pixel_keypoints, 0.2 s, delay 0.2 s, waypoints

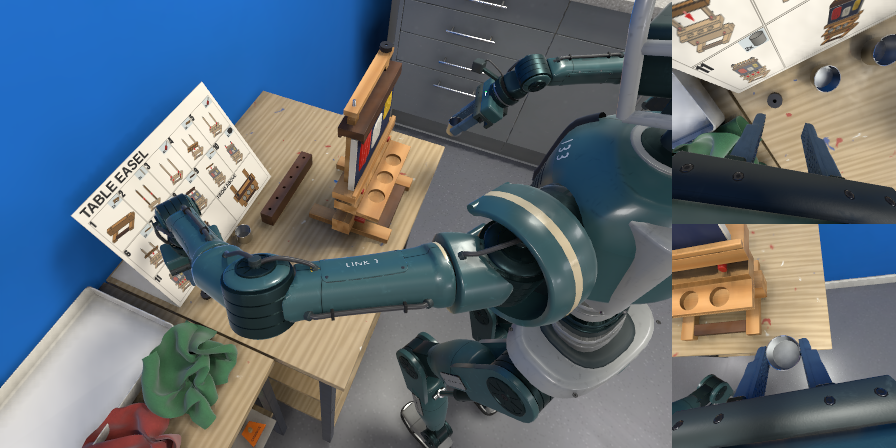R 298 -246 1092, -56 34 75, 26 -79 55, 37. L -273 104 930, -1 57 82, 89 -37 27, 45. Base. Camera 921, 1 -57 -82

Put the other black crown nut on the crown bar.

R660309500618359502620339498 L351543530380573529352597525 B500500500
